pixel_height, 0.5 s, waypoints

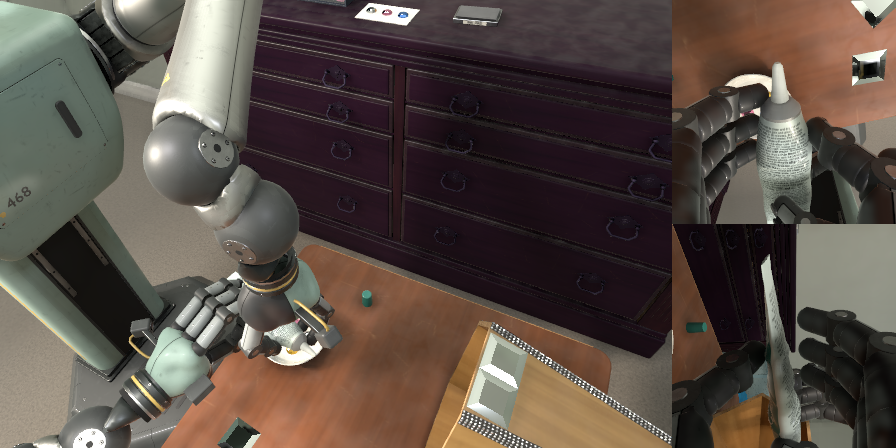R -170 535 336, 67 -1 75, -3 -100 2, 22, tips 0 -21 145, 23 18 146, 0 18 146, -23 18 146. L -108 533 287, -4 100 5, -75 0 -66, 29, tips 0 24 144, 23 -19 146, 0 -23 146, -23 -24 147. Camera 698, -6 75 66, 100 8 0

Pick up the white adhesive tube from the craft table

R245304164500500500495t500499500i500493500m500493500r500493500 L288334165500498499486t500489496i500502499m500507498r500510497
